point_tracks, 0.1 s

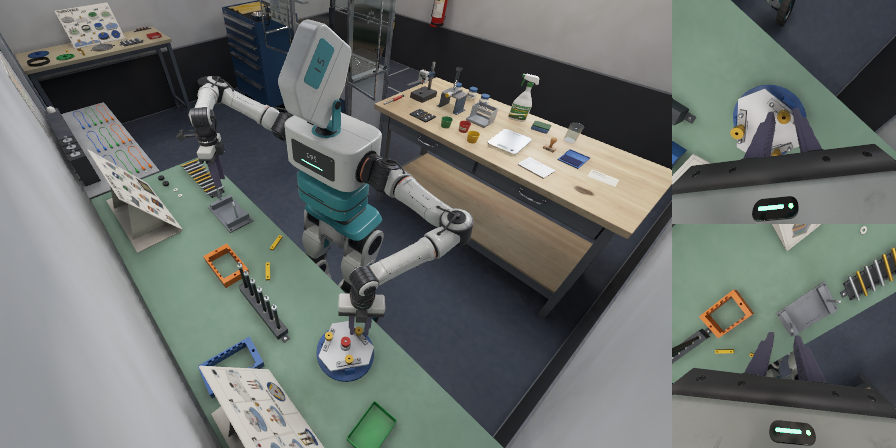R -443 -167 1328, 0 71 71, 2 -71 71, 37. L 72 330 1086, 0 71 71, 100 3 -3, 34. Base. Camera 1935, 0 -70 -71
0: (210.7, 152.2, 1.243)
1: (216.7, 183.7, 1.308)
2: (220.6, 174.5, 1.348)
10: (360.0, 308.3, 1.001)
11: (366.7, 329.2, 1.086)
12: (349.5, 328.6, 1.087)
base: (0.000, 0.000, 0.000)

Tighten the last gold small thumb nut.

0: (210.8, 152.2, 1.243)
1: (216.8, 183.7, 1.308)
2: (220.6, 174.4, 1.348)
10: (360.0, 308.3, 1.001)
11: (365.7, 325.6, 1.094)
12: (350.4, 332.2, 1.079)
